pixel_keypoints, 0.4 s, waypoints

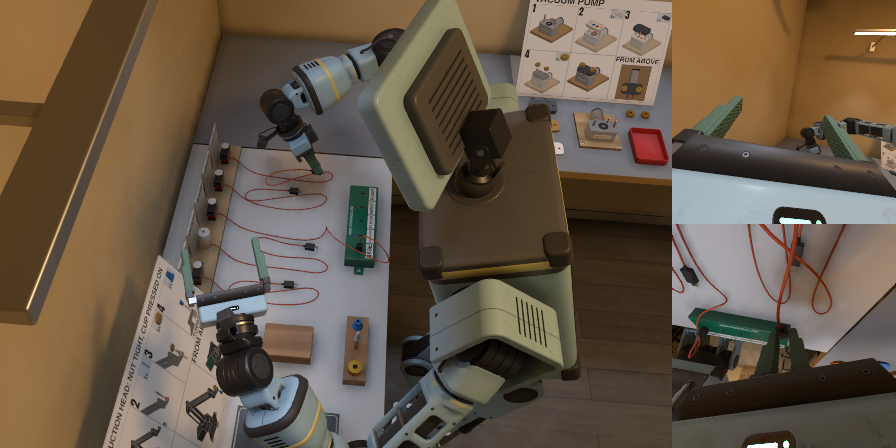R -50 -146 1824, 44 64 63, -23 -60 77, 15. L -197 46 1211, -23 -93 27, 95 -17 25, 110. Base. Camera 1462, 3 -61 -79

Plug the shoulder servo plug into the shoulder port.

R481372484494433487490428480 L398640500 B500500500
